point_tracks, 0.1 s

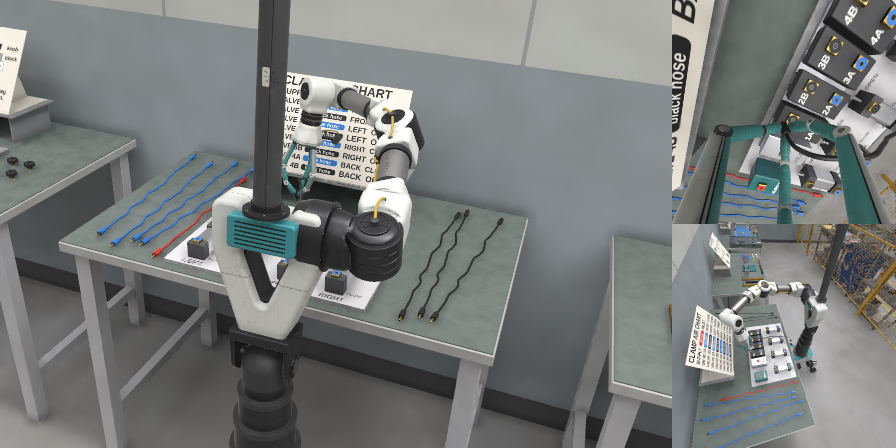R -110 -93 1901, -20 91 37, -39 27 -88, 8, tips 0 -10 197, 10 7 197, -7 6 197. Base. Camera 1803, 5 -87 -48
0: (304.1, 150.9, 1.857)
1: (298.7, 189.5, 1.913)
2: (294.3, 191.7, 1.889)
3: (0.000, -0.010, 0.197)
4: (0.010, 0.007, 0.197)
5: (-0.007, 0.006, 0.197)
base: (0.000, 0.000, 0.000)

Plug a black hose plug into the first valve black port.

0: (300.6, 153.0, 1.854)
1: (298.3, 192.8, 1.908)
2: (290.5, 195.1, 1.872)
3: (0.002, 0.005, 0.191)
4: (-0.025, -0.011, 0.176)
5: (0.019, -0.003, 0.185)
